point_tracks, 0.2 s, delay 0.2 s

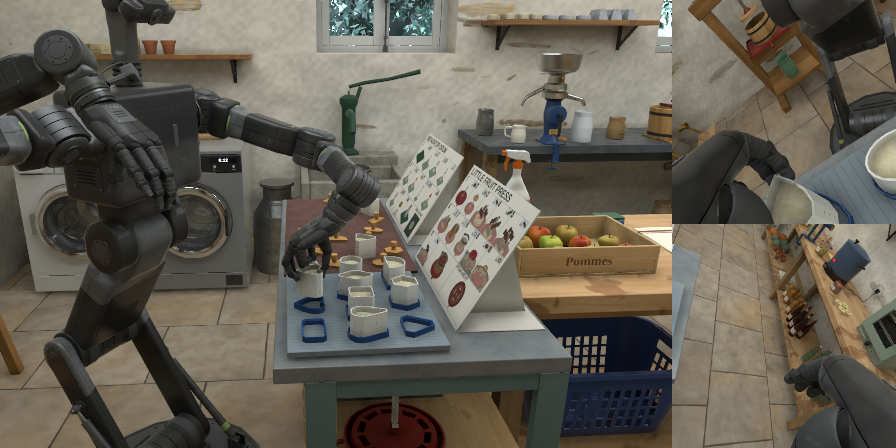R -296 -47 852, 0 95 32, 89 15 -42, 96, tips 15 -12 123, 21 106 124, 4 106 125, -13 107 122, -28 104 102. L -59 106 1218, 0 95 32, 99 -4 11, 40, tips 14 -19 124, 24 -73 125, 6 -73 125, -10 -43 56, -22 -42 51. Base. Camera 587, 0 -95 -32
0: (131.8, 112.6, 0.814)
1: (113.0, 187.7, 0.876)
2: (169.8, 196.9, 0.827)
3: (0.015, -0.012, 0.123)
4: (0.021, 0.106, 0.124)
5: (0.004, 0.106, 0.125)
6: (-0.013, 0.107, 0.122)
7: (-0.028, 0.104, 0.102)
10: (306.8, 219.5, 1.179)
11: (321.4, 271.0, 1.221)
12: (294.2, 272.4, 1.215)
13: (0.014, -0.019, 0.124)
14: (0.024, -0.073, 0.125)
15: (0.006, -0.073, 0.125)
16: (-0.010, -0.043, 0.056)
17: (-0.022, -0.042, 0.051)
base: (0.000, 0.000, 0.000)

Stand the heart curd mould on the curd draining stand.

0: (132.4, 112.2, 0.815)
1: (113.6, 187.2, 0.878)
2: (170.4, 196.4, 0.828)
10: (306.7, 226.4, 1.183)
11: (317.9, 277.8, 1.224)
12: (297.5, 278.7, 1.220)
13: (0.015, -0.038, 0.120)
14: (0.023, -0.064, 0.123)
15: (0.006, -0.065, 0.122)
